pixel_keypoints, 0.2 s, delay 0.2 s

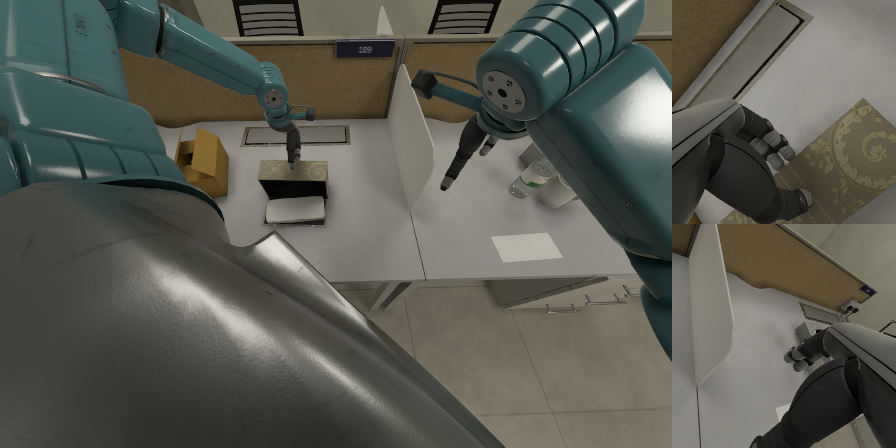R 217 -102 380, 0 51 86, 69 -63 37, 96, tips 15 -12 123, 21 106 124, 4 106 125. L -125 -188 670, -2 82 57, -2 57 -82, 33, tips 15 -23 124, 21 -71 125, 4 -71 125. Camera 609, 0 -51 -86

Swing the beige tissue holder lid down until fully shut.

R674302499 L453341491456410502459402490t500499500i500501500m500501499
